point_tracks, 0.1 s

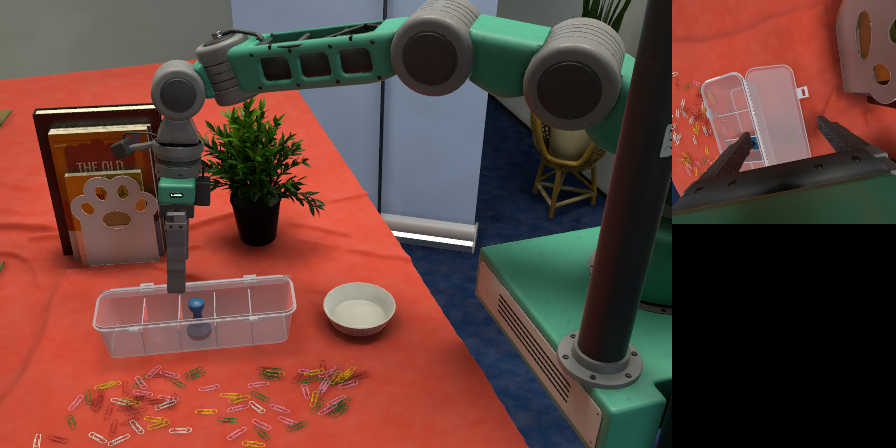R -231 63 1177, -7 94 34, -14 -35 93, 110. Camera 746, 0 -84 -54
0: (177.4, 188.0, 1.136)
1: (175.2, 284.7, 1.117)
2: (179.2, 249.2, 1.237)

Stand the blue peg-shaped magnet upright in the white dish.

0: (175.3, 175.0, 1.113)
1: (176.9, 267.1, 1.121)
2: (179.6, 239.5, 1.202)
